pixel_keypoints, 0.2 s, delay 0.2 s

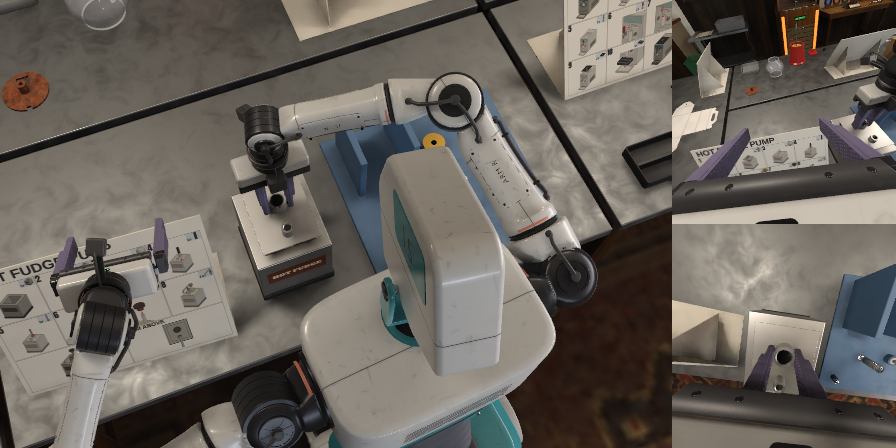R -112 -40 1422, 1 43 90, 93 -33 15, 36. L -347 21 1182, -18 -43 88, 97 -22 9, 128. Base. Camera 1460, -1 -43 -90

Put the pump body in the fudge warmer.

R435428505436476507445471503 L275574500 B500500500
